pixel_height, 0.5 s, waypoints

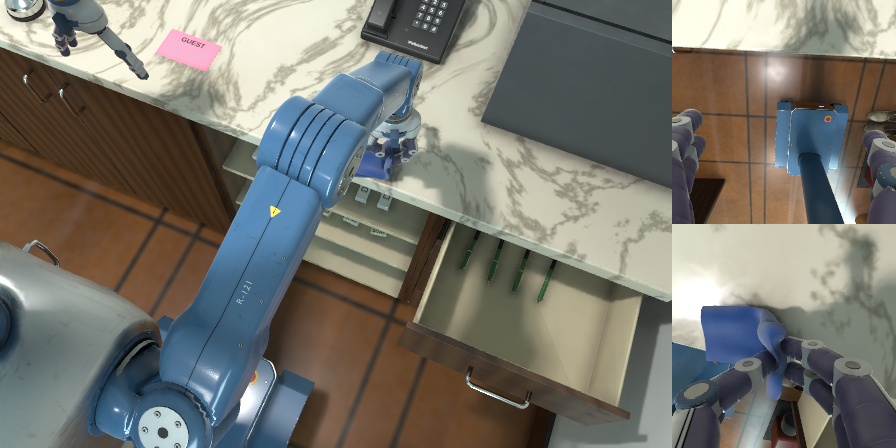R 113 936 549, 8 100 2, 100 -8 -2, 3, tips 0 -15 146, 12 5 148, -12 6 148. L -401 786 650, 0 100 0, 92 0 -40, 126, tips 0 75 145, 12 -74 147, -12 -74 147. Camera 1208, 0 92 39, 100 0 0

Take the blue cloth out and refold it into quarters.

R373154259500500482497t500511496i500491495m500491495 L102057422500500500500
